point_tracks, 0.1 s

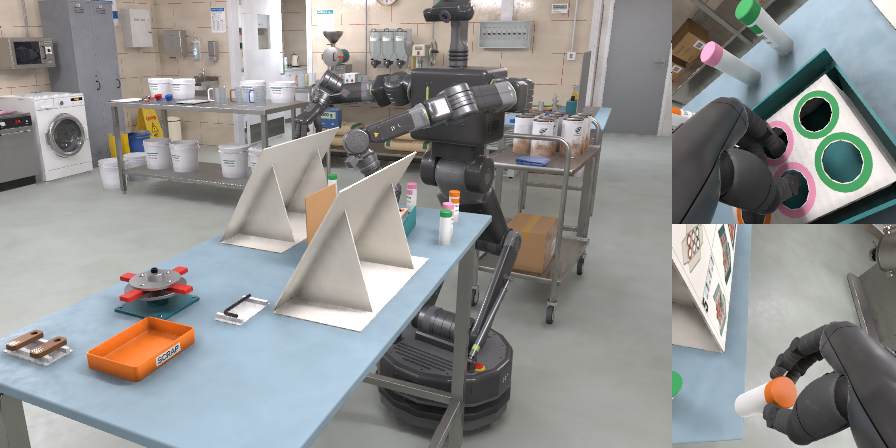R -87 -266 1981, 1 95 30, -78 20 -60, 23, tips 15 28 124, 24 65 125, 6 66 126, -10 43 56, -22 42 51. L 130 -21 1649, -9 91 40, -95 -20 24, 2, tips 15 -35 124, 16 -60 125, 7 -44 66, -10 -41 59, -21 -40 53. Base. Camera 1380, -1 -95 -30
0: (308.3, 107.6, 1.945)
1: (314.2, 143.1, 1.994)
2: (304.0, 144.6, 1.968)
3: (0.015, 0.028, 0.124)
4: (0.024, 0.065, 0.125)
5: (0.006, 0.066, 0.126)
6: (-0.010, 0.043, 0.056)
7: (-0.022, 0.042, 0.051)
10: (387.2, 175.0, 1.600)
11: (377.9, 214.8, 1.651)
12: (385.5, 216.3, 1.646)
13: (0.015, -0.035, 0.124)
14: (0.016, -0.060, 0.125)
15: (0.007, -0.044, 0.066)
16: (-0.010, -0.041, 0.059)
17: (-0.021, -0.040, 0.053)
base: (0.000, 0.000, 0.000)

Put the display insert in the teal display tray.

0: (308.3, 107.6, 1.945)
1: (312.5, 143.3, 1.990)
2: (305.8, 144.3, 1.973)
3: (0.016, 0.045, 0.119)
4: (0.023, 0.058, 0.123)
5: (0.006, 0.056, 0.122)
6: (-0.010, 0.042, 0.056)
10: (387.4, 171.6, 1.599)
11: (376.8, 211.5, 1.649)
12: (387.5, 213.5, 1.642)
13: (0.015, -0.029, 0.124)
14: (0.015, -0.065, 0.125)
15: (0.007, -0.044, 0.070)
16: (-0.010, -0.041, 0.061)
17: (-0.021, -0.040, 0.055)
